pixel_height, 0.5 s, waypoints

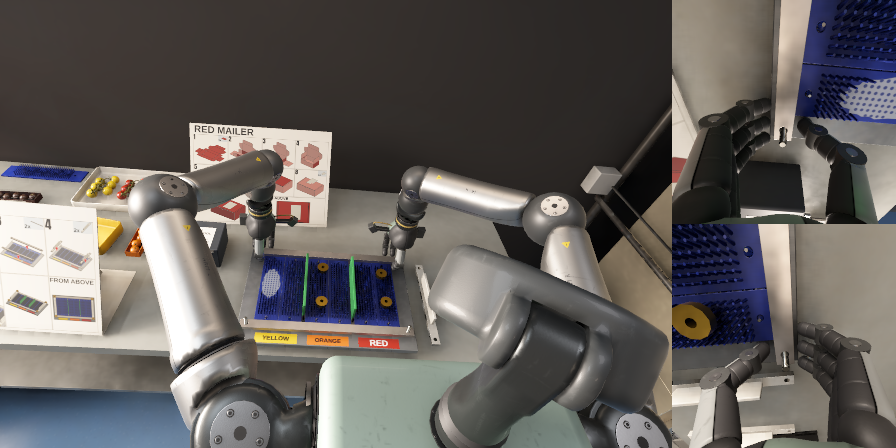R 257 787 714, 1 100 4, -1 -4 100, 31, tips 0 -26 145, 23 24 146, 0 23 146, -23 23 146. L -125 788 712, 0 100 3, 1 3 -100, 31, tips 0 25 145, 23 -23 147, 0 -23 147, -23 -23 146. Base. Camera 806, 7 68 73, 99 -11 0

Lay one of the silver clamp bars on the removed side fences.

R393258020500500500488t500506500i500493500m500493500r500493500 L261249019500500500474t500492500i500508500m500508500r500508500 B500500500
